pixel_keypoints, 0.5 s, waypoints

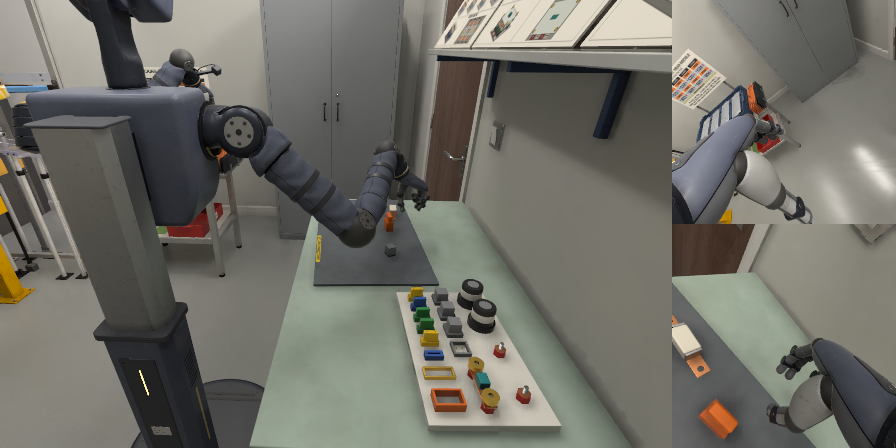R 247 -56 1146, 0 89 45, 95 -14 27, 40, tips 15 19 124, 24 75 125, 7 74 125, -10 40 66, -22 39 60. L -472 -392 1280, 0 89 45, -4 45 -89, 96, tips 15 12 123, 21 -106 124, 4 -106 125, -13 -107 122, -28 -104 102. Base. Camera 572, 0 -89 -45

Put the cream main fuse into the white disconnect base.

R576422500564476499583472501t499499500i500500500m500500500r500500499l500500500 L368290501368346501379337501 B550499488
